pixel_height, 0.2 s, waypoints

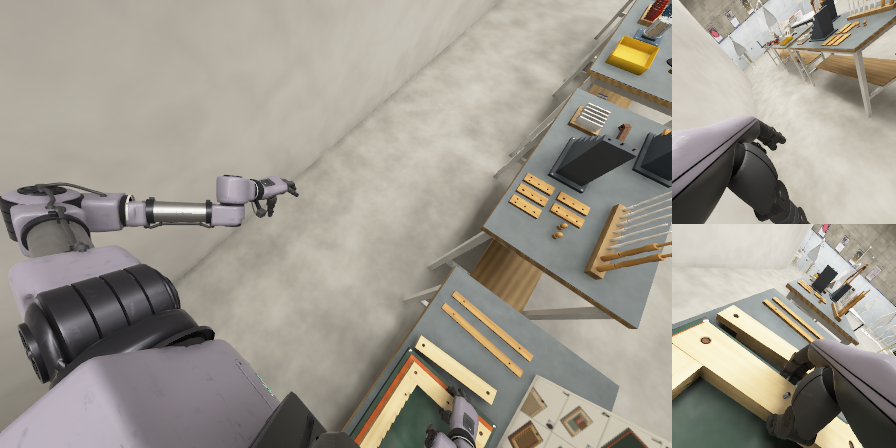R 369 926 -244, 1 100 -1, 66 0 75, 43, tips 14 18 124, 23 76 125, 5 77 125, -13 77 121, -33 71 109. L -188 694 384, 0 100 0, -67 0 -74, 96, tips 15 12 123, 26 -105 124, 5 -106 125, -16 -106 122, -40 -102 103. Base. Camera 954, 0 92 40, 100 0 0

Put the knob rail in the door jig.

R445400028500500500485t504532490i499483496m500490497r500495499l500500500 L282202260
